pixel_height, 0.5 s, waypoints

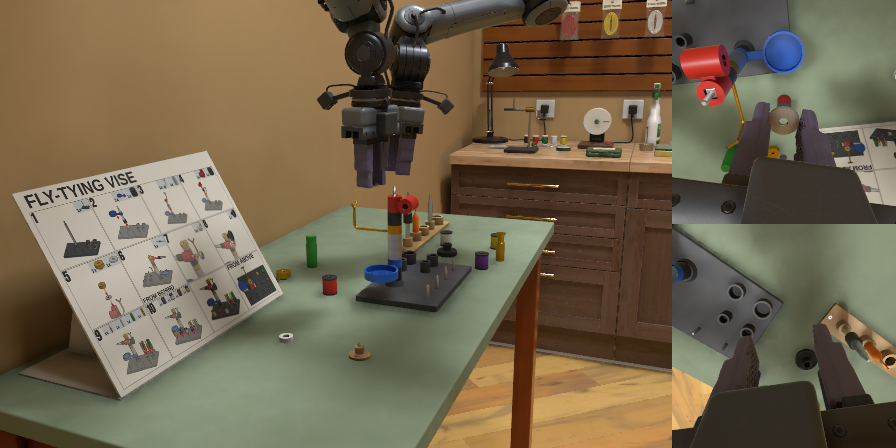R 119 217 1333, -13 99 -5, -33 0 94, 48. L 55 201 1114, 0 100 0, -69 0 -73, 25. Base. Camera 424, -1 24 97, 100 3 0

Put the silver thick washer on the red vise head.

R396166207 L392174221500508500475 B500500500
